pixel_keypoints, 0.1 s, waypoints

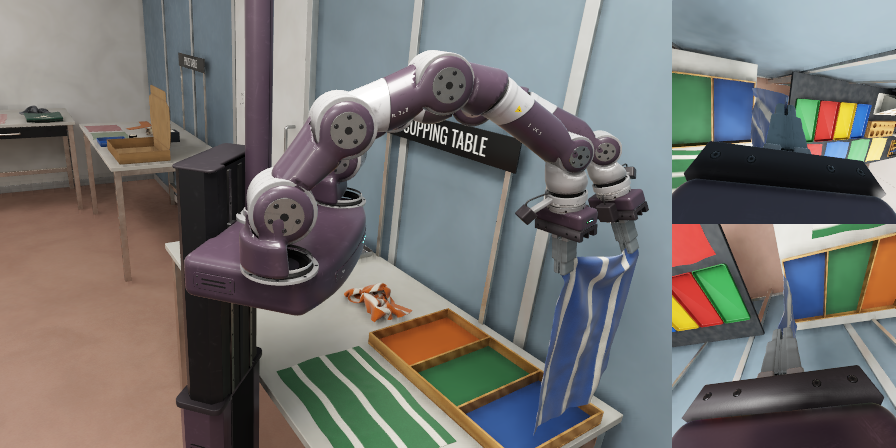R 430 79 963, 15 91 40, -51 -27 81, 2. L 622 46 1084, 39 89 24, 46 3 -89, 3. Base. Camera 885, 6 -93 -36

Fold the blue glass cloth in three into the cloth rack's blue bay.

R726483504730573502717565507 L774463504795538502782537507 B500500500
